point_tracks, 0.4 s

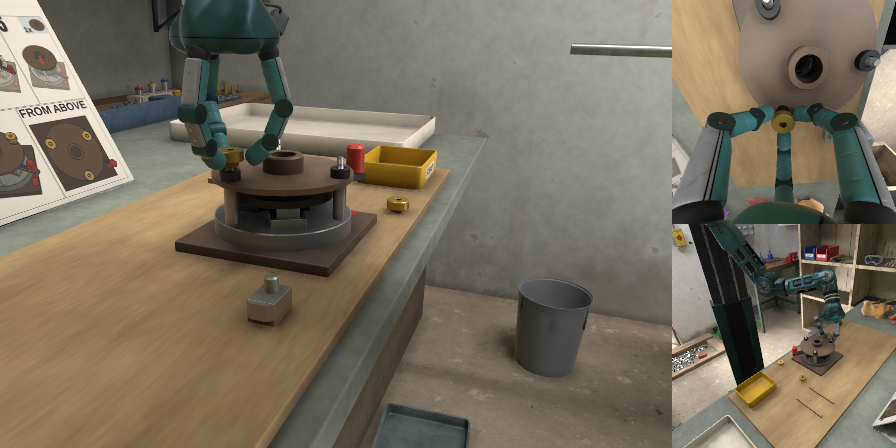R -105 -73 553, -2 94 33, 56 28 -78, 28, tips 0 -23 152, 19 11 152, -19 11 152. Base. Camera 237, 2 -94 -34
0: (223.6, 20.3, 0.513)
1: (219.5, 145.1, 0.571)
2: (239.8, 153.9, 0.534)
3: (0.000, -0.023, 0.152)
4: (0.019, 0.011, 0.152)
5: (-0.019, 0.011, 0.152)
base: (0.000, 0.000, 0.000)

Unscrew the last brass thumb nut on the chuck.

0: (223.3, 19.0, 0.513)
1: (237.2, 143.4, 0.575)
2: (220.2, 153.2, 0.530)
4: (0.020, 0.011, 0.151)
